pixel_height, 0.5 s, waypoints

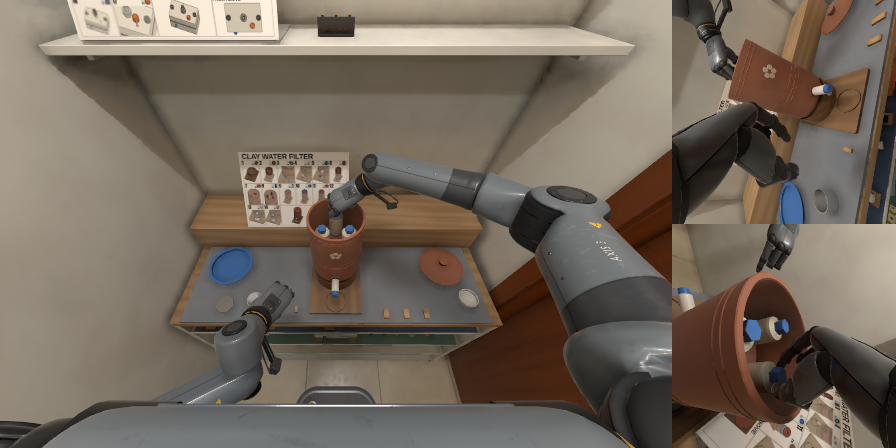R 1 542 513, -26 87 42, -88 -3 -48, 10, tips 16 28 123, 25 65 124, 6 44 64, -13 41 57. L -165 625 238, -30 89 34, -58 12 -81, 20, tips 17 -21 124, 26 -72 125, 6 -44 74, -13 -40 66. Base. Head 0 50. Camera 877, 0 77 64, 100 0 0

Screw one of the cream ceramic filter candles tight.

R335209335501541499490t503523492i498478492m500501500r500502499 L277301252500499500501t500501500i500499500m500500500r500499499 E501500
